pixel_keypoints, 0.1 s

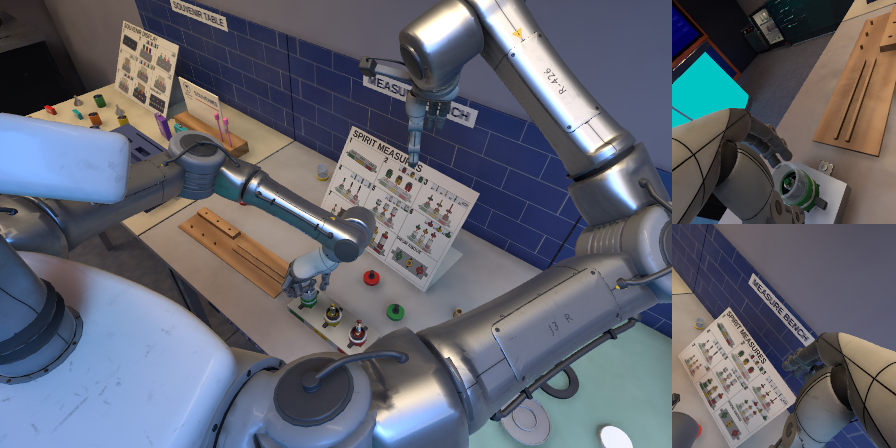R 143 -149 692, -1 70 72, 35 -67 65, 104, tips 9 -10 133, 25 112 135, 7 113 135, -11 113 131. L -68 157 973, -1 69 72, 97 -17 18, 52, tips 13 -16 134, 26 -85 136, 7 -85 136, -11 -44 71. Base. Camera 892, 1 -70 -72

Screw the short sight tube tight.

R592273501t500500500 L470547500483580513458606487t500500500i500500500r500500500 B500500500
